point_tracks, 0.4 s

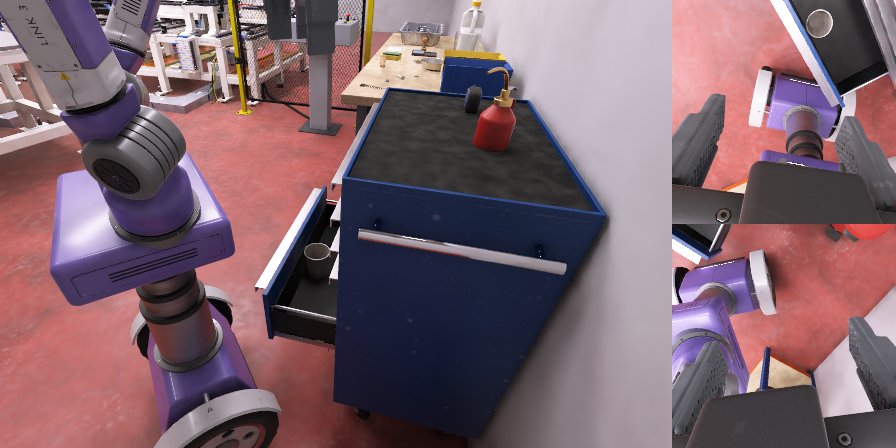R -42 -210 384, -1 81 59, 51 52 -69, 94. L -114 -516 931, -3 81 59, 55 50 -66, 86. Camera 925, 2 -81 -59
0: (290.4, -117.8, 0.313)
1: (277.0, 26.4, 0.424)
2: (322.1, 40.9, 0.345)
10: (290.0, -25.2, 0.860)
11: (301.9, 32.7, 0.895)
12: (283.2, 27.4, 0.966)

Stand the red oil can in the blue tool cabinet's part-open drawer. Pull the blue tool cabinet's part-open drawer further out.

0: (329.8, -63.7, 0.379)
1: (324.0, 49.2, 0.495)
2: (362.4, 62.6, 0.409)
10: (292.5, 22.2, 0.919)
11: (306.0, 74.4, 0.959)
12: (283.8, 67.1, 1.022)
